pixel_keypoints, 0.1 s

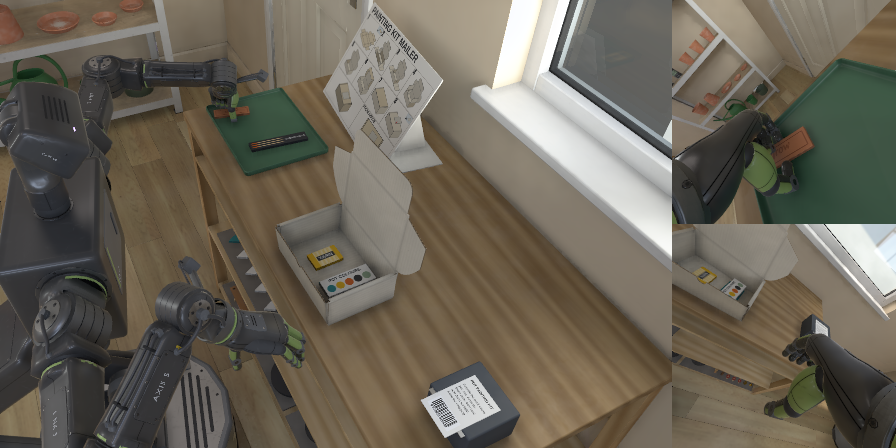R -120 221 1032, -2 71 71, 94 -23 25, 78, tips 15 1 124, 21 93 126, 4 93 126, -12 94 122, -27 93 108. L -299 -316 1778, -1 70 71, 25 69 -68, 19, tips 17 -22 106, 17 -68 106, 6 -44 73, -10 -40 65, -21 -39 59. Base. Camera 1843, 2 -70 -71

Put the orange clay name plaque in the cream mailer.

R423630500400707500456683500t500500500i500500500m500499500r500500500l500502500 L392283501397341504396333498t500496500i500505499m500500497r500500497l501500497 B500500500
